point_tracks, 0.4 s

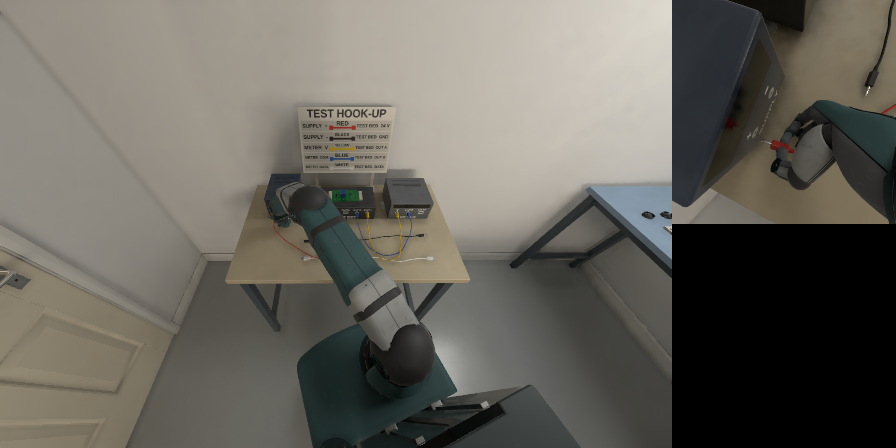R -292 -18 1056, -73 1 68, 59 52 62, 1, tips 17 35 106, 19 56 108, 7 45 62. Base. Head -20 50. Camera 840, 0 -65 -76
0: (288.0, 218.4, 0.974)
1: (271.4, 217.9, 1.050)
2: (274.7, 220.3, 1.063)
3: (0.017, 0.035, 0.106)
4: (0.019, 0.056, 0.108)
5: (0.007, 0.045, 0.062)
base: (0.000, 0.000, 0.000)
head: (-0.348, 0.866)

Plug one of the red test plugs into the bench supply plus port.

0: (288.6, 218.1, 0.981)
1: (272.1, 217.7, 1.057)
2: (275.2, 220.0, 1.069)
3: (0.019, 0.041, 0.103)
4: (0.021, 0.048, 0.103)
5: (0.007, 0.046, 0.062)
